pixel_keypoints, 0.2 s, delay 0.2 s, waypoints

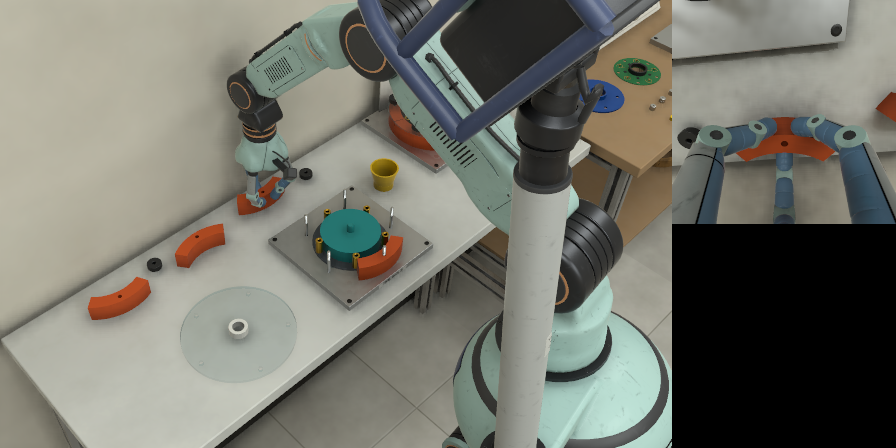R -135 -57 1522, 0 70 72, -99 10 -10, 23, tips 0 -17 146, 15 8 145, -21 13 147. Base. Camera 1932, 1 -69 -72

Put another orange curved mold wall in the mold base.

R424372487435444488421447489t500507497i492499497m512490494 B500500500
